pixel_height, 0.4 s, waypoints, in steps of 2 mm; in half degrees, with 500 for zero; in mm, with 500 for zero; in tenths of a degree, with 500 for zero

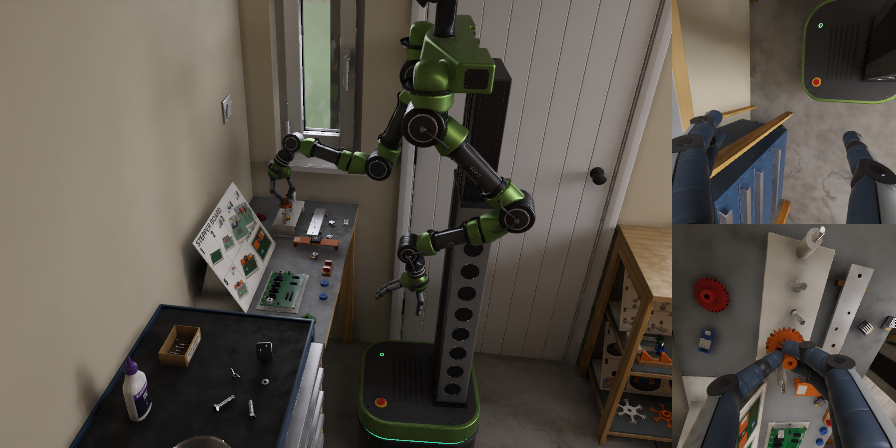R -202 1154 2095, 12 99 -7, 99 -11 12, 0, tips 0 -9 145, 12 6 146, -12 11 146. L 217 1270 1578, -37 92 14, 91 39 -16, 126, tips 0 75 145, 12 -74 147, -12 -74 147. Base. Camera 2083, 0 52 85, 100 0 0

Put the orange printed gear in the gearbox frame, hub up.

R283199459500500500499t500508496i500498499m500490496 L398302406 B500500500
